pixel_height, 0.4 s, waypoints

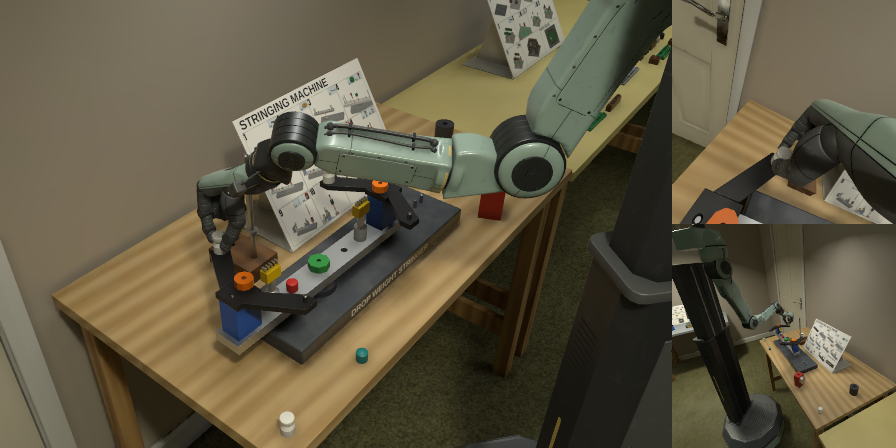R -198 703 912, -16 98 -10, -74 -5 67, 4, tips 20 39 148, 22 70 149, 8 54 76, -14 51 67. Base. Camera 895, 0 59 81, 100 -1 0

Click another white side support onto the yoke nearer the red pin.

R218235195500500500496t502522492i503478491m500500500r500499501 B500500500
